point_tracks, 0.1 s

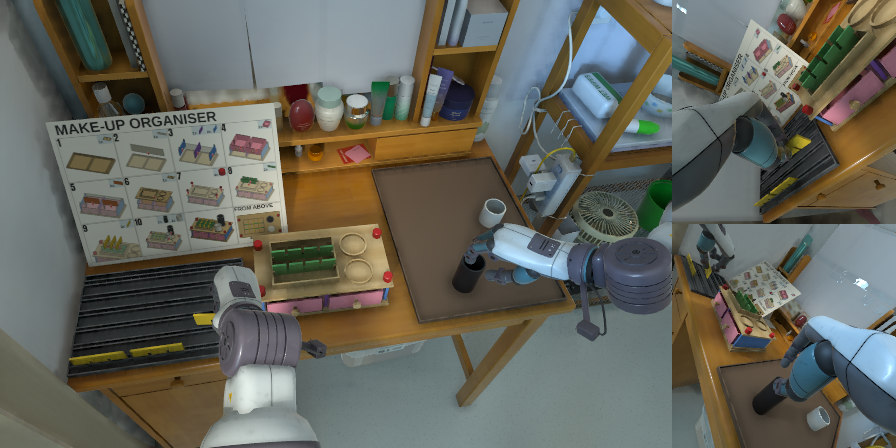R 269 75 855, -26 30 92, -74 -68 2, 12, tips 21 35 153, 23 81 155, 9 55 93. L -197 157 808, -46 49 74, 16 87 -47, 0, tips 22 -50 152, 26 -68 155, 8 -54 85. Base. Camera 1605, 4 -61 -79
0: (523.3, 247.7, 0.744)
1: (488.8, 270.2, 0.854)
2: (475.7, 258.3, 0.855)
3: (0.021, 0.035, 0.153)
4: (0.023, 0.081, 0.155)
5: (0.009, 0.055, 0.093)
10: (243.1, 287.5, 0.719)
11: (221.4, 319.7, 0.803)
12: (220.9, 308.6, 0.813)
13: (0.022, -0.050, 0.152)
14: (0.026, -0.068, 0.155)
15: (0.008, -0.054, 0.085)
base: (0.000, 0.000, 0.000)

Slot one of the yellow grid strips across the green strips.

0: (523.1, 247.8, 0.745)
1: (488.7, 270.4, 0.855)
2: (475.6, 258.4, 0.855)
3: (0.022, 0.036, 0.153)
5: (0.009, 0.054, 0.093)
10: (251.6, 278.6, 0.707)
11: (229.5, 308.0, 0.796)
12: (230.7, 296.9, 0.806)
13: (0.023, -0.063, 0.147)
14: (0.027, -0.054, 0.149)
15: (0.008, -0.054, 0.082)
